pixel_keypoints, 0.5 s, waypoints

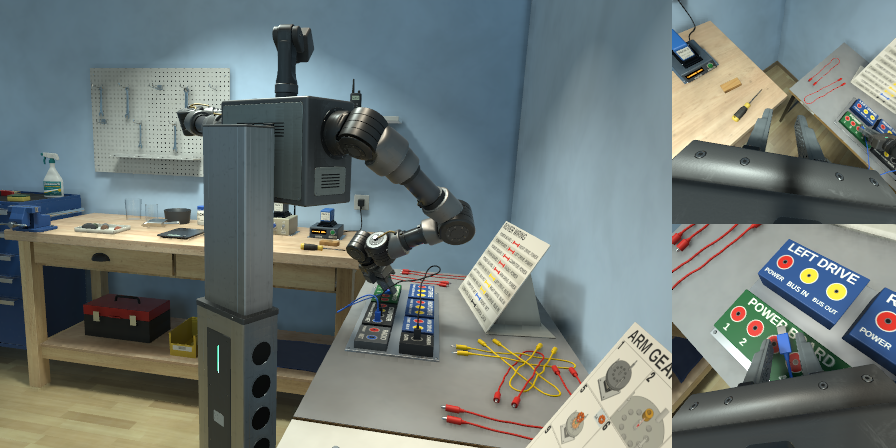R 176 215 1580, 47 71 52, 62 15 -77, 32. L -132 -232 1890, 63 67 40, 40 17 -90, 32. Base. Camera 513, 3 -99 -16

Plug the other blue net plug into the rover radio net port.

R536562500546593500557599500 L446379500
